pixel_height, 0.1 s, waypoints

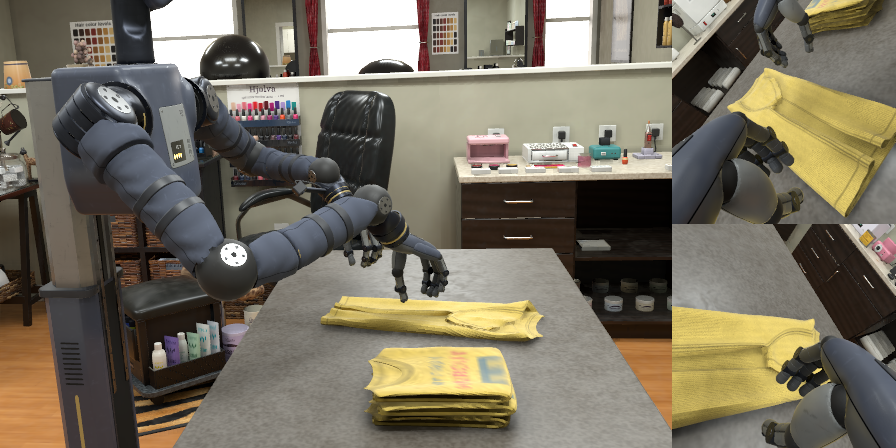R 135 450 1330, 1 100 4, 84 -3 54, 39, tips 15 20 125, 21 74 125, 4 74 125, -12 75 122, -27 76 109. L 32 445 1547, 2 99 -10, -73 9 68, 24, tips 15 -27 124, 21 -66 125, 4 -66 125, -13 -67 122, -27 -68 110. Base. Camera 543, -1 23 97, 100 4 0

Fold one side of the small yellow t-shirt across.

R417288093501498499499t500501499i500500500m500500499r500500500l500500500 L358258097500498500501t500500500i500500500m500499500r500500500l499501500 B496500492
